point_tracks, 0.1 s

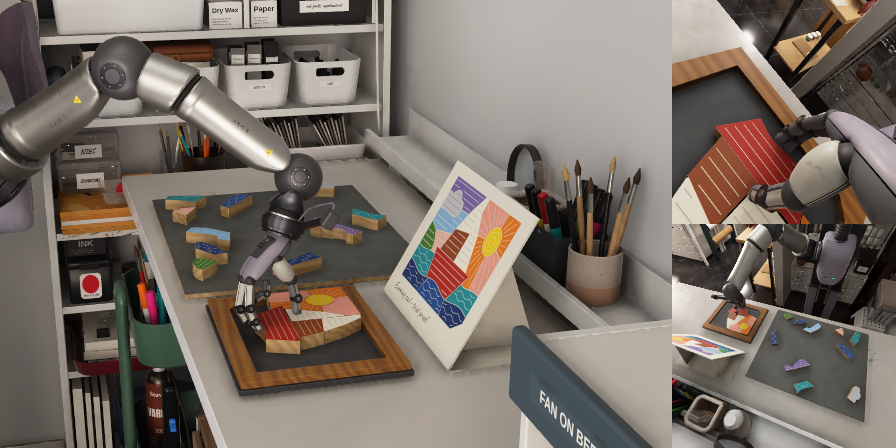R -86 132 1580, 27 93 24, -87 34 -35, 49, tips 13 8 105, 20 70 105, 6 70 105, -9 34 55. Base. Camera 675, 0 -95 -32
0: (251.2, 237.0, 1.550)
1: (296.5, 305.7, 1.592)
2: (253.6, 323.6, 1.567)
3: (0.013, 0.008, 0.105)
4: (0.020, 0.070, 0.105)
5: (0.006, 0.070, 0.105)
6: (-0.009, 0.034, 0.055)
base: (0.000, 0.000, 0.000)

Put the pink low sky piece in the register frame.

0: (249.9, 221.8, 1.545)
1: (293.5, 291.5, 1.587)
2: (254.2, 308.1, 1.564)
3: (0.013, 0.011, 0.105)
4: (0.020, 0.069, 0.105)
5: (0.006, 0.067, 0.105)
